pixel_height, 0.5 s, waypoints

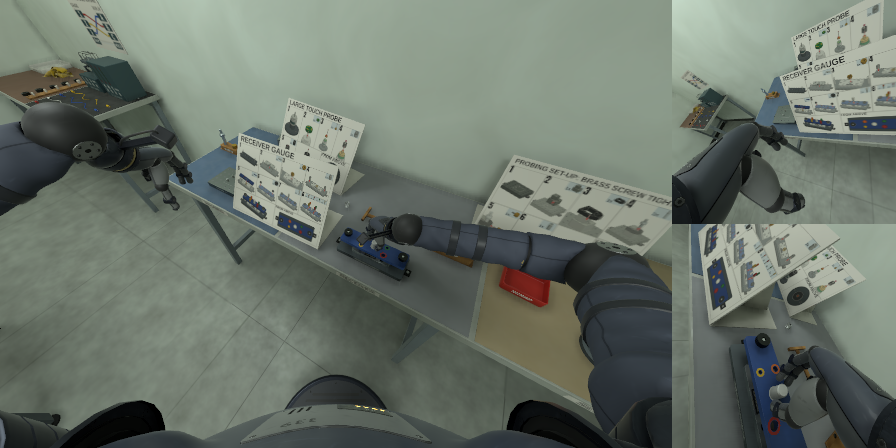R 125 591 420, 0 100 2, -25 -2 97, 27, tips 15 26 124, 24 67 125, 6 68 126, -10 41 62, -21 39 57. L -360 346 391, 0 100 0, 17 0 -99, 73, tips 15 -3 125, 24 -91 126, 6 -91 126, -10 -40 66, -21 -39 59. Base. Head 0 50. Camera 679, 0 77 64, 100 0 0

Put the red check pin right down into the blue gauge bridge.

R394228139499495500502t500499500i500501500m501501500r500500504l500500502 L179190333t500500500i500499500m500499500l500500500 B500500500
